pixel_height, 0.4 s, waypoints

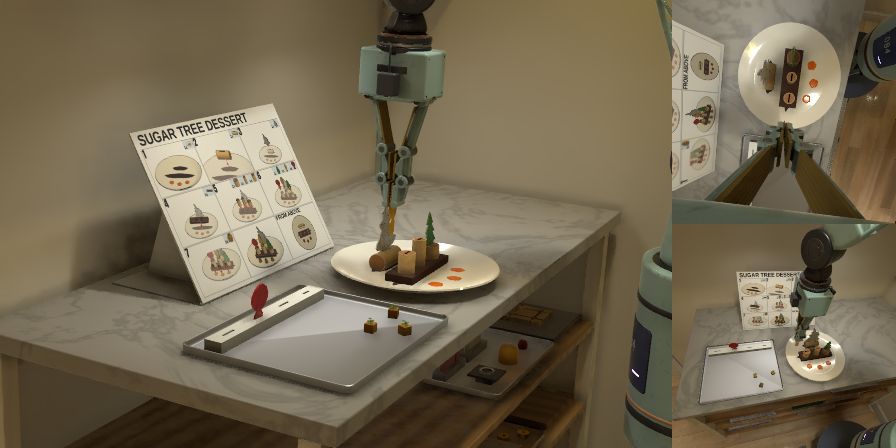R 113 433 1816, -2 100 -1, 88 1 -48, 1. Base. Camera 608, 1 26 97, 100 -4 0

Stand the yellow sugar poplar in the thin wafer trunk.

R416183175501500498499 B500500500
